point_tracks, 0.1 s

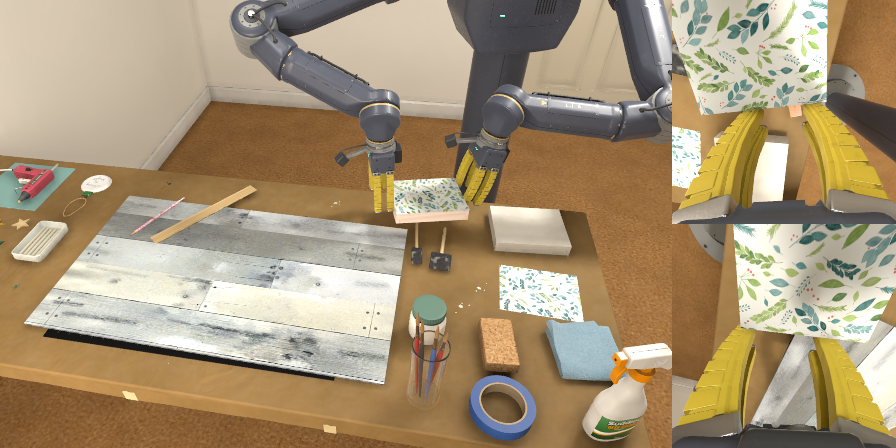R 112 -66 1297, 7 75 66, 8 65 -75, 71. L 328 -77 1309, -22 75 62, -8 -65 76, 48. Camera 1607, -1 -76 -65
0: (379.5, 156.0, 1.218)
1: (377.6, 185.4, 1.331)
2: (382.9, 208.0, 1.262)
10: (485.0, 152.0, 1.235)
11: (462.5, 184.0, 1.335)
12: (469.8, 200.6, 1.283)

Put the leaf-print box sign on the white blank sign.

0: (403.1, 157.1, 1.213)
1: (401.1, 186.2, 1.327)
2: (406.2, 209.0, 1.259)
10: (506.3, 154.6, 1.221)
11: (482.3, 186.0, 1.323)
12: (489.5, 203.2, 1.272)
